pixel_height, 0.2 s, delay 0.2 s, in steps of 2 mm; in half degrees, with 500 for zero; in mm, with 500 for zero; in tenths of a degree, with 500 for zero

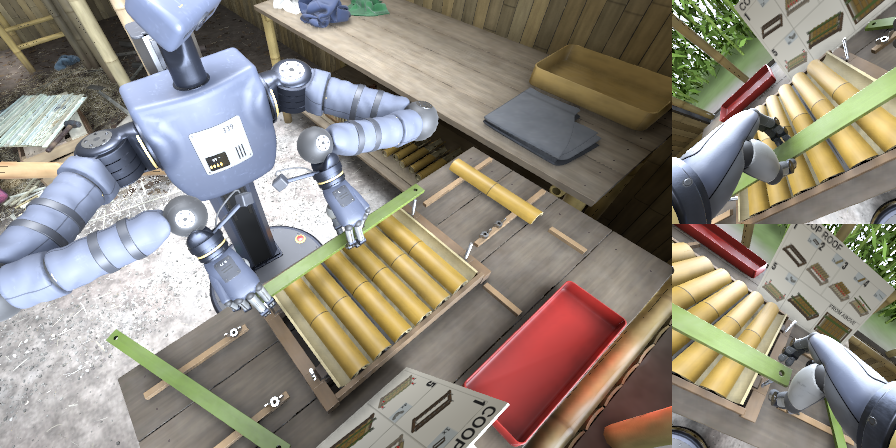R -203 649 331, 9 99 7, 61 0 -80, 47, tips 15 16 124, 24 78 126, 7 78 126, -10 41 65, -22 39 60. L -22 649 469, 0 100 0, -61 0 80, 24, tips 15 -27 124, 23 -66 125, 6 -66 125, -10 -43 56, -22 -41 51. Base. Camera 1552, -5 79 62, 100 7 0

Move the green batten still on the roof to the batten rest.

R243303454500500500501t500499500i500500500m500500500r500499501l500500500 L353230454500500500485t503473490i499512496m500514494r500500500l501501501 B500500500
